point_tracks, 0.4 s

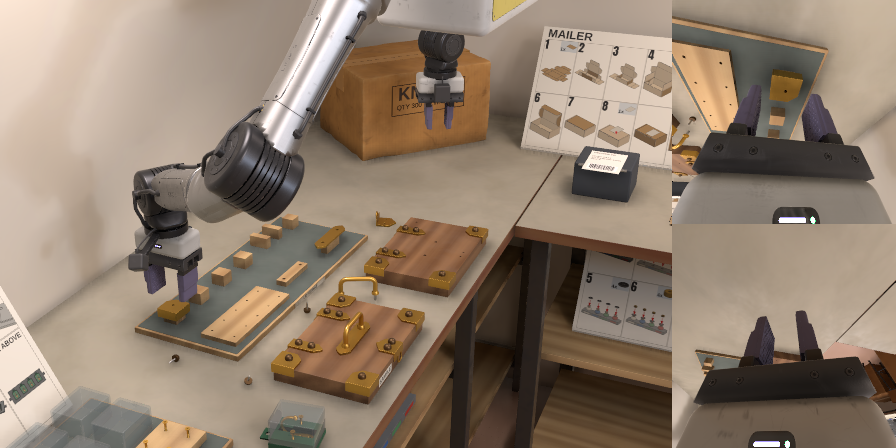R 220 -221 2099, 1 91 42, 100 -3 4, 30. L -268 103 1599, 1 91 42, -89 -18 42, 52. Base. Camera 1648, -1 -90 -43
0: (439.3, 65.9, 2.049)
1: (425.7, 120.6, 2.099)
2: (448.7, 120.1, 2.100)
10: (164.6, 219.2, 1.548)
11: (153.2, 281.1, 1.614)
12: (189.3, 290.4, 1.584)
base: (0.000, 0.000, 0.000)

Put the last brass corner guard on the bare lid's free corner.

0: (439.4, 66.0, 2.049)
1: (425.7, 120.6, 2.099)
2: (448.8, 120.1, 2.101)
10: (165.9, 230.9, 1.558)
11: (153.7, 292.0, 1.624)
12: (189.8, 301.6, 1.594)
base: (0.000, 0.000, -0.001)
